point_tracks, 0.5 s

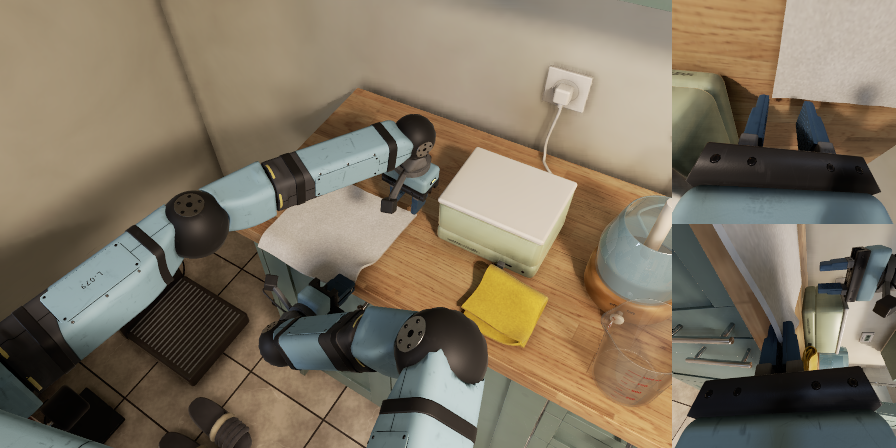R 14 116 1074, 62 -51 60, 3 -75 -67, 3. L 143 -49 1127, 5 59 81, -79 -47 40, 36. Camera 1775, -10 -62 -77
0: (300.6, 323.6, 1.003)
1: (342.1, 288.5, 1.082)
2: (342.6, 280.3, 1.067)
10: (410.7, 156.5, 1.030)
11: (395.7, 191.7, 1.138)
12: (419.3, 204.5, 1.116)

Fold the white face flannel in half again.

0: (300.7, 323.7, 1.003)
1: (342.2, 288.0, 1.081)
2: (342.6, 280.8, 1.068)
10: (410.6, 171.9, 1.061)
11: (396.0, 204.7, 1.169)
12: (418.9, 217.5, 1.146)
